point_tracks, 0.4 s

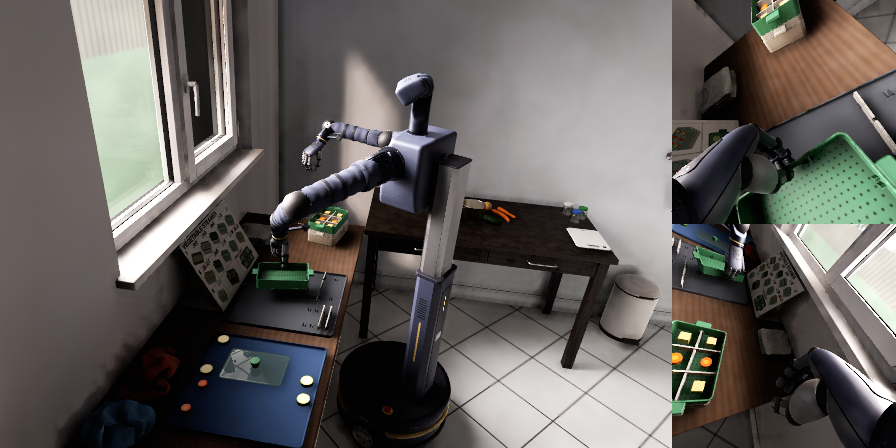R -114 -275 2359, -5 89 45, -77 25 -59, 14, tips 15 32 125, 21 61 125, 4 61 126, -12 62 122, -28 63 109. L -212 166 1917, -3 99 13, 8 13 -99, 0, tips 15 -41 124, 24 -54 125, 5 -54 125, -10 -41 59, -20 -38 54. Base. Camera 1119, 5 -89 -45
0: (312.9, 144.7, 2.305)
1: (314.8, 167.3, 2.369)
2: (309.5, 168.5, 2.349)
3: (0.015, 0.032, 0.125)
4: (0.021, 0.061, 0.125)
5: (0.004, 0.061, 0.126)
6: (-0.012, 0.062, 0.122)
7: (-0.028, 0.063, 0.109)
10: (283.1, 234.7, 1.902)
11: (282.6, 264.5, 1.908)
12: (282.7, 263.4, 1.927)
13: (0.015, -0.041, 0.124)
14: (0.024, -0.054, 0.125)
15: (0.005, -0.054, 0.125)
16: (-0.010, -0.041, 0.059)
17: (-0.020, -0.038, 0.054)
base: (0.000, 0.000, 0.000)

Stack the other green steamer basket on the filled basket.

0: (313.0, 144.7, 2.304)
1: (314.9, 167.3, 2.368)
2: (309.6, 168.5, 2.349)
3: (0.015, 0.033, 0.124)
6: (-0.012, 0.061, 0.122)
10: (288.6, 218.3, 1.973)
11: (290.9, 246.9, 1.981)
12: (289.9, 246.1, 2.000)
13: (0.019, -0.070, 0.110)
14: (0.021, -0.040, 0.119)
15: (0.005, -0.041, 0.118)
16: (-0.010, -0.040, 0.059)
17: (-0.019, -0.038, 0.054)
